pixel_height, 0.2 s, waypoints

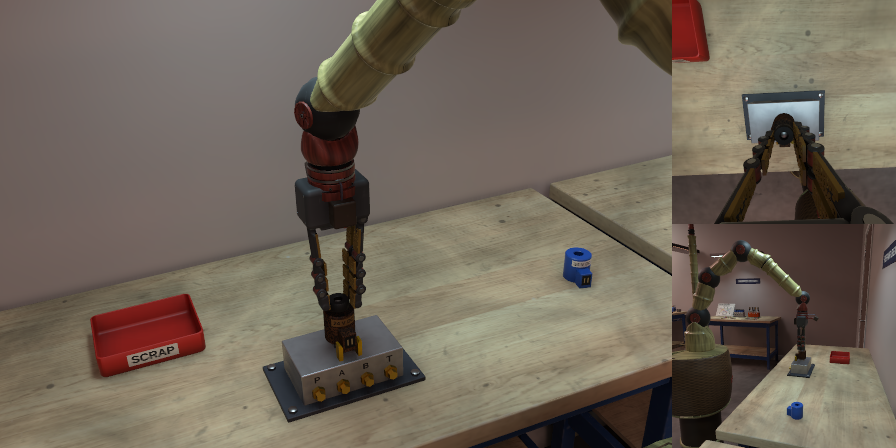R -28 566 876, 0 100 0, 93 0 36, 30. Camera 720, -2 46 89, 100 5 0

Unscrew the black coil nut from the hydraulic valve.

R338291154500490500513
